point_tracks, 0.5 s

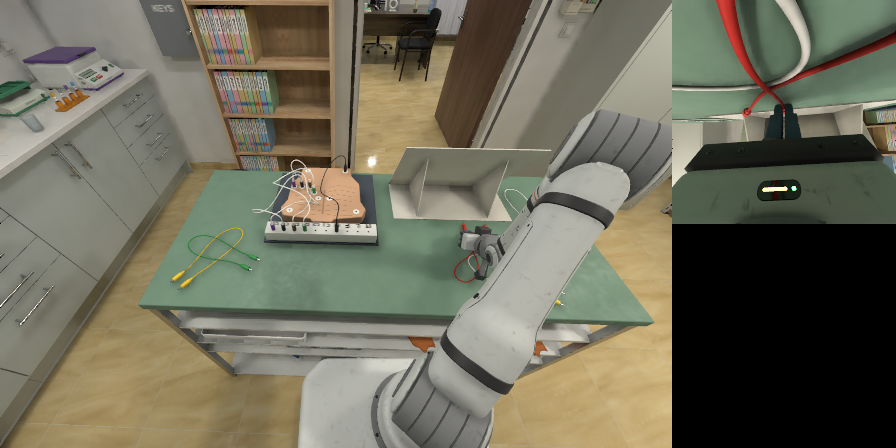R 439 33 875, 8 -22 97, -100 -7 6, 3. Base. Head 0 48. Camera 690, 0 -67 -74
0: (483.9, 243.6, 0.758)
1: (470.4, 233.3, 0.874)
2: (463.3, 232.7, 0.875)
base: (0.000, 0.000, 0.000)
head: (-0.001, 0.838)

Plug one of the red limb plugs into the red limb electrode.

0: (484.2, 243.4, 0.758)
1: (474.3, 233.4, 0.873)
2: (460.1, 232.3, 0.876)
